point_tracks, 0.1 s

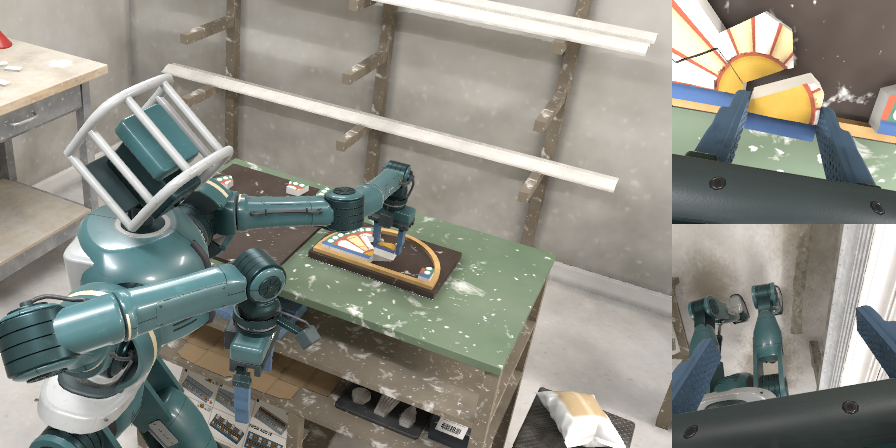R -125 250 1207, -8 86 50, -20 48 -86, 110. L 134 56 2052, -8 86 50, 88 30 -37, 53. Base. Camera 1965, 8 -86 -50
0: (255.7, 323.9, 1.147)
1: (264.9, 359.9, 1.263)
2: (240.3, 415.5, 1.151)
10: (391.9, 204.3, 1.993)
11: (399.2, 248.9, 2.039)
12: (373.7, 240.2, 2.066)
base: (0.000, 0.000, 0.000)

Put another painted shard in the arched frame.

0: (255.7, 324.0, 1.147)
1: (265.0, 360.0, 1.263)
2: (240.4, 415.6, 1.151)
10: (392.1, 206.7, 1.994)
11: (398.0, 250.6, 2.043)
12: (375.5, 243.2, 2.065)
